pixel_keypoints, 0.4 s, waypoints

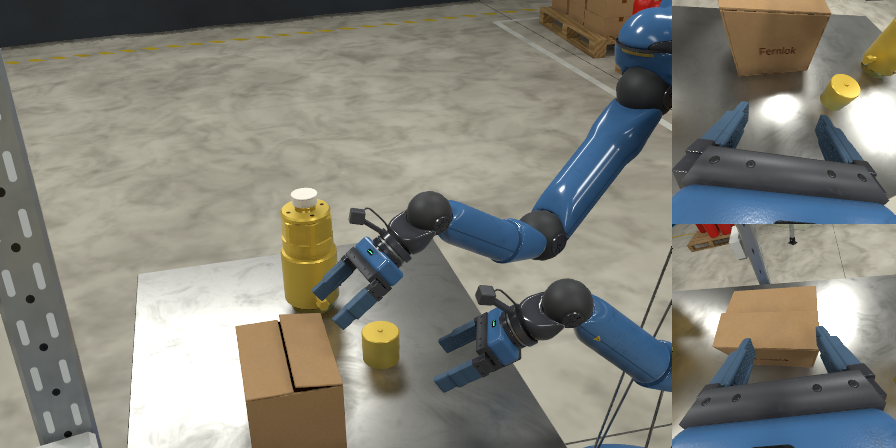R -7 135 1313, -73 68 1, -37 -41 83, 86. L 183 228 1297, -77 48 42, 18 -46 87, 94. Camera 916, -6 -89 -46

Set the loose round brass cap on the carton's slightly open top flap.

R608536566571627568546579569 L671659500
